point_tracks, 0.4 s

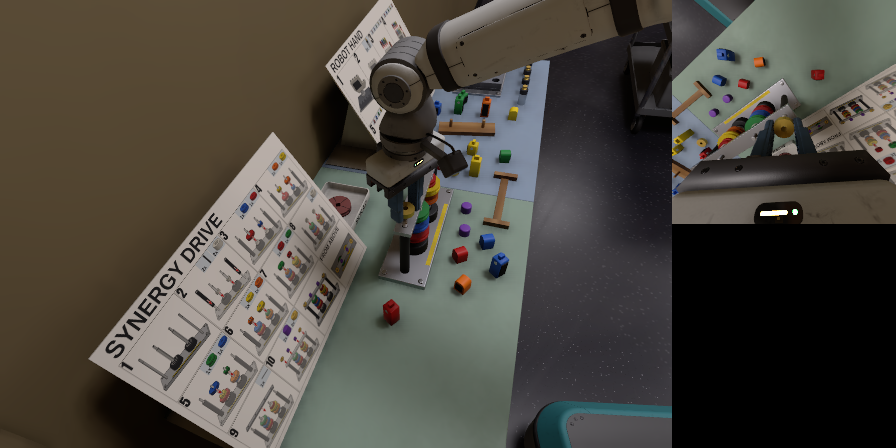R 111 -25 630, 13 67 73, -78 52 -34, 27. Camera 638, -12 -67 -73
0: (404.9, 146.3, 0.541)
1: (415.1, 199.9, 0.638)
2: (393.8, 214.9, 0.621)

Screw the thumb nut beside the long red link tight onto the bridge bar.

0: (404.7, 156.6, 0.553)
1: (408.9, 211.9, 0.645)
2: (399.9, 218.3, 0.638)
